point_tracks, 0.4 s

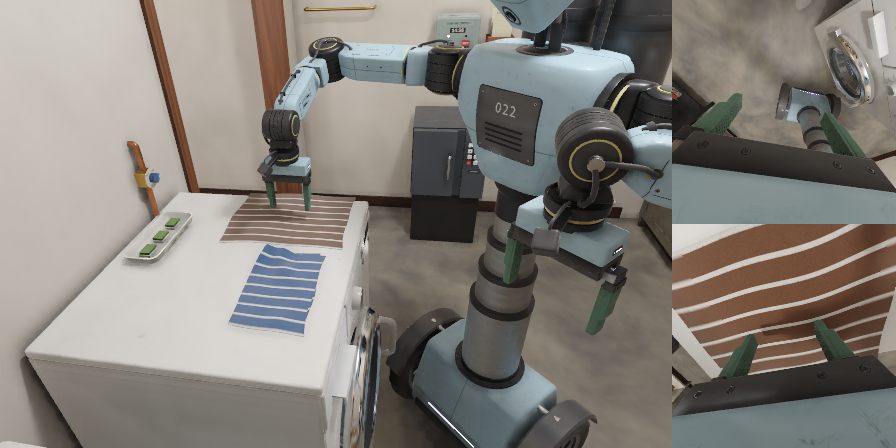R -115 -50 1127, 4 84 54, -97 -8 21, 80. L 279 95 583, 5 84 54, -57 -42 71, 110. Camera 1448, -5 -84 -54
0: (284.2, 159.4, 1.062)
1: (308.3, 204.7, 1.116)
2: (270.5, 201.8, 1.137)
10: (570.9, 217.7, 0.519)
11: (507.5, 271.0, 0.629)
12: (598.4, 324.7, 0.537)

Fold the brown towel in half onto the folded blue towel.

0: (286.0, 170.6, 1.078)
1: (309.6, 214.7, 1.132)
2: (272.3, 211.6, 1.152)
10: (570.8, 217.4, 0.519)
11: (507.4, 270.7, 0.629)
12: (598.3, 324.5, 0.537)
